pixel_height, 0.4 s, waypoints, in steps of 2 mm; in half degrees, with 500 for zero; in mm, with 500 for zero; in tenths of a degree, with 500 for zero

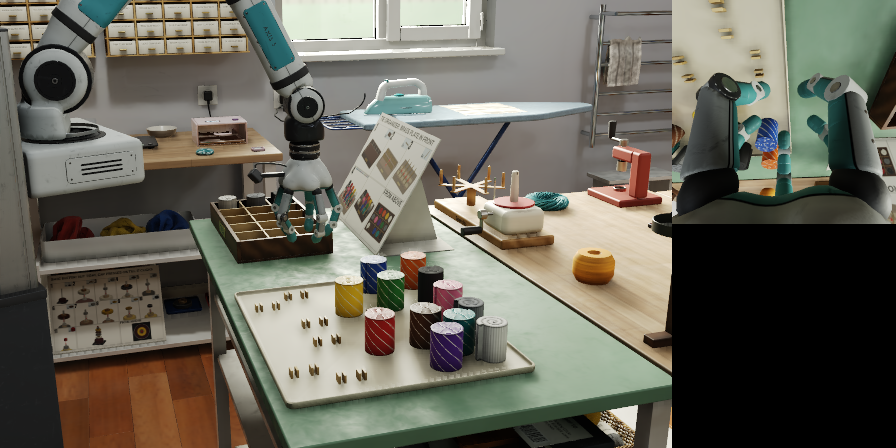R -64 467 1535, 0 100 1, 66 0 75, 62, tips 0 -39 146, 37 -12 147, 23 32 146, -23 32 146, -37 -12 146. Base. Camera 1396, 0 28 96, 100 1 0

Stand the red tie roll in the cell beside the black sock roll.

R337253463499525500500t500500500i500500500m500500500r500500500l500500500 B500500500
